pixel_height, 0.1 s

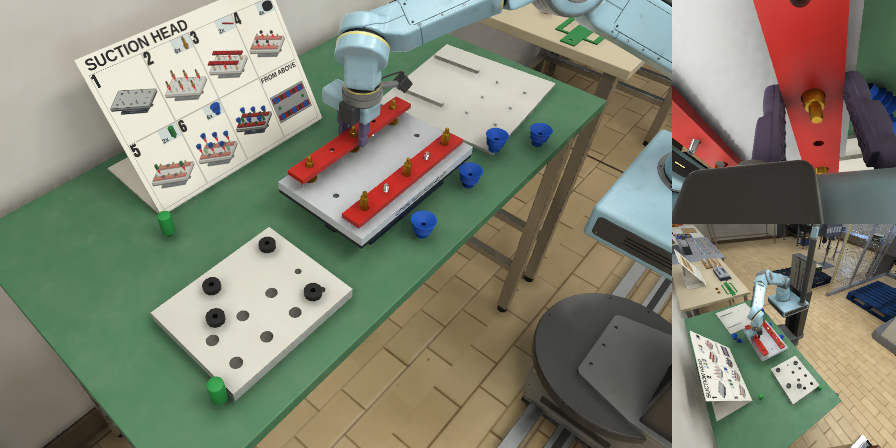R 45 659 826, 1 100 1, -74 0 68, 38. Base. Camera 769, 0 73 68, 100 0 0

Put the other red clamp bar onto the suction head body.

R359143097500500500462
